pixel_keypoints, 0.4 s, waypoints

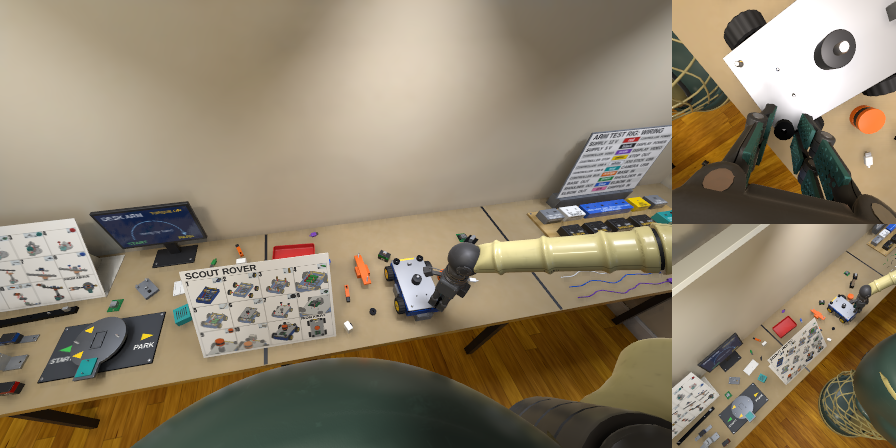R 339 246 868, 0 67 75, 65 -56 50, 31. Base. Camera 1673, 0 -67 -74

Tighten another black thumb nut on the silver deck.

R614583500598612512607610488
